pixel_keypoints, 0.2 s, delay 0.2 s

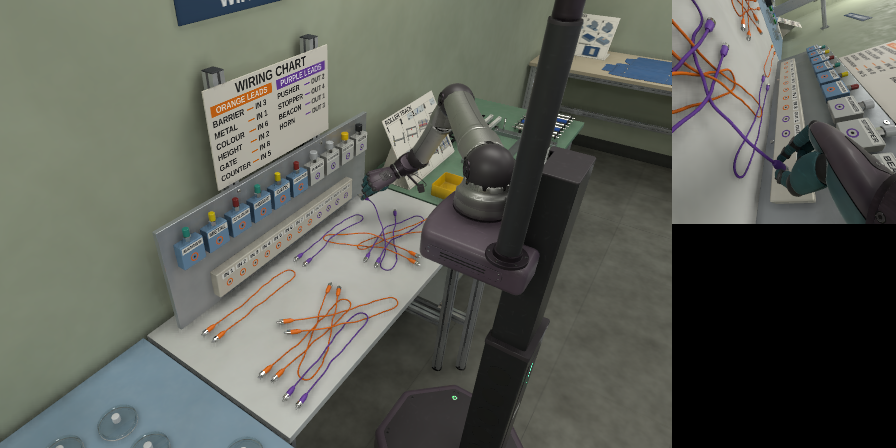R 107 -99 1803, -53 48 69, -71 19 -68, 1, tips 11 35 124, 17 57 127, 6 45 62, -11 43 56, -22 42 51. Base. Camera 1055, 0 -82 -58

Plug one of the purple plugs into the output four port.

R540433515521459512519461516t505513496i501486495m500500500r500500500l500500500 B500500500
